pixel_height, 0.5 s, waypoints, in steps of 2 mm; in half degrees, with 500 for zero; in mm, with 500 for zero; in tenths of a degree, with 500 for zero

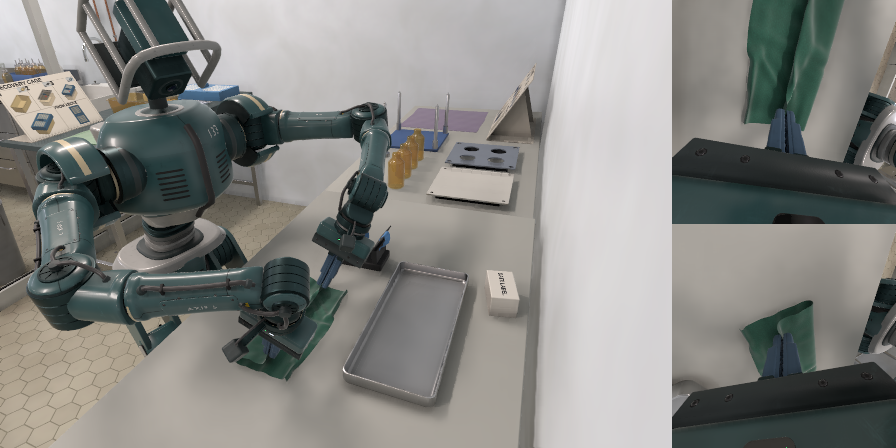R -134 526 541, -25 89 38, -84 -39 37, 2. L -49 527 730, -45 89 -8, -84 -39 38, 2. Base. Camera 1440, -2 48 88, 100 5 0

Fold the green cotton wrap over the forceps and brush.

R275350455500500500502 L327281455500500500502
